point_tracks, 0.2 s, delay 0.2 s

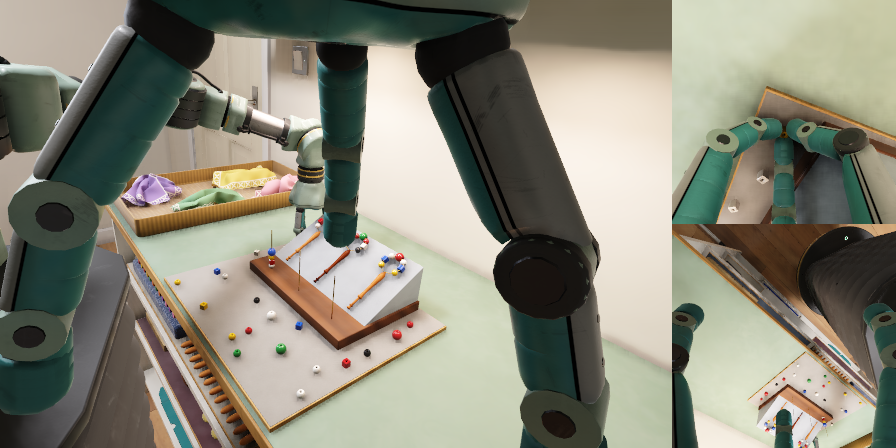R -9 32 142, -7 91 41, -79 -30 54, 142, tips 0 -82 147, 71 41 147, -71 41 147. L -67 35 953, -7 91 41, 100 5 4, 6, tips 0 11 146, 10 -5 147, -10 -6 147. Base. Camera 448, 7 -91 -41
0: (331.5, -104.7, 0.093)
1: (554.9, 452.6, 0.098)
2: (179.9, 239.7, 0.185)
3: (0.000, -0.082, 0.147)
4: (0.071, 0.041, 0.147)
5: (-0.071, 0.041, 0.147)
10: (309.0, 190.7, 0.904)
11: (312.5, 237.9, 0.954)
12: (301.6, 237.4, 0.953)
13: (0.000, 0.011, 0.146)
14: (0.010, -0.005, 0.147)
15: (-0.010, -0.006, 0.147)
base: (0.000, 0.000, 0.000)

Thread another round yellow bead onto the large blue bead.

0: (332.2, -104.7, 0.093)
1: (554.9, 452.4, 0.098)
2: (180.1, 239.4, 0.185)
10: (307.8, 176.9, 0.893)
11: (310.0, 225.4, 0.942)
12: (301.6, 224.9, 0.941)
13: (0.000, 0.008, 0.145)
14: (0.006, -0.003, 0.145)
15: (-0.006, -0.004, 0.145)
